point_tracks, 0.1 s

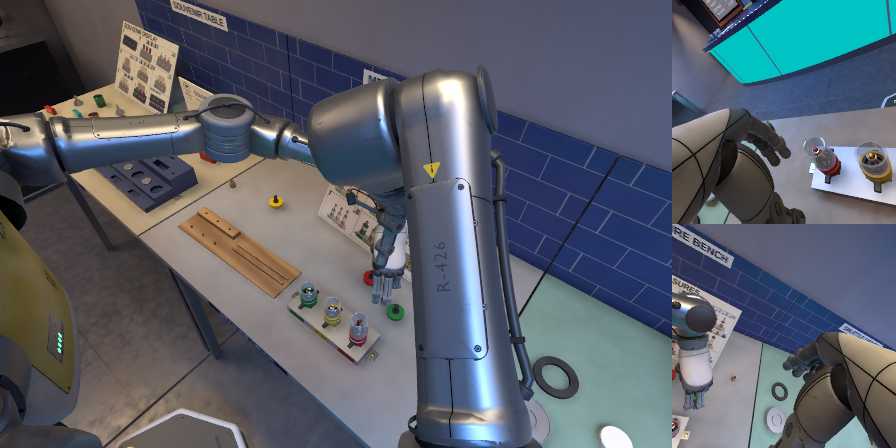R 106 20 528, -1 70 72, 87 -35 35, 104, tips 9 -10 133, 25 112 135, 7 113 135, -11 113 131. L 96 134 879, -1 70 72, 2 -72 70, 59, tips 12 -13 134, 26 -89 135, 7 -89 135, -11 -43 71. Base. Camera 892, 1 -70 -72
0: (430.4, 166.4, 0.442)
1: (375.6, 255.6, 0.506)
2: (449.4, 222.0, 0.550)
3: (0.009, -0.010, 0.133)
4: (0.025, 0.112, 0.135)
5: (0.007, 0.113, 0.135)
6: (-0.011, 0.113, 0.131)
10: (383.5, 247.9, 0.793)
11: (377.1, 268.7, 0.907)
12: (379.1, 298.1, 0.852)
13: (0.012, -0.013, 0.134)
14: (0.026, -0.089, 0.135)
15: (0.007, -0.089, 0.135)
16: (-0.011, -0.043, 0.071)
base: (0.000, 0.000, 0.000)

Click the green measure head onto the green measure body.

0: (430.1, 166.2, 0.442)
1: (375.3, 255.5, 0.506)
2: (449.2, 221.8, 0.550)
10: (386.9, 247.5, 0.798)
11: (377.7, 268.4, 0.912)
12: (385.6, 297.2, 0.857)
13: (0.012, -0.014, 0.134)
14: (0.026, -0.089, 0.136)
